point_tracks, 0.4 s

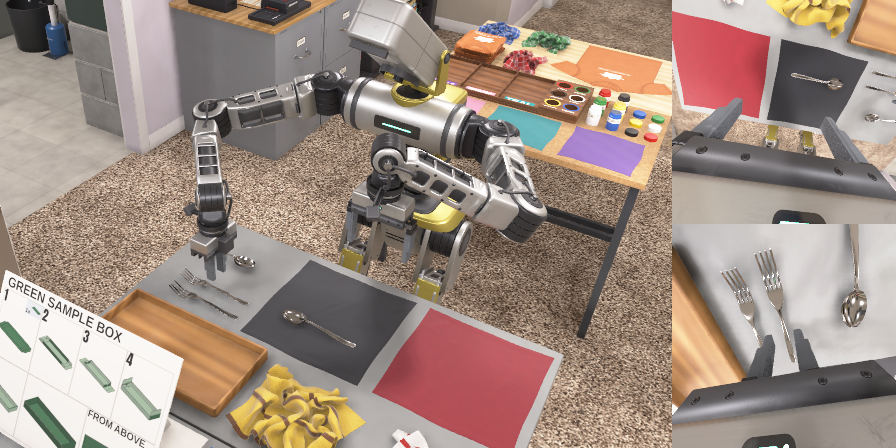R -282 110 1624, -5 81 59, 50 -49 71, 28. L 84 42 1363, -5 80 59, -86 -33 38, 110. Base. Camera 1952, 5 -80 -59
0: (212.4, 228.9, 1.553)
1: (209.0, 275.2, 1.607)
2: (221.6, 264.3, 1.641)
10: (383.0, 193.8, 1.292)
11: (348.9, 233.0, 1.388)
12: (407.2, 255.7, 1.338)
base: (0.000, 0.000, 0.000)

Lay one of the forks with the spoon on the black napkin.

0: (208.7, 234.9, 1.571)
1: (205.3, 280.5, 1.625)
2: (217.9, 269.6, 1.659)
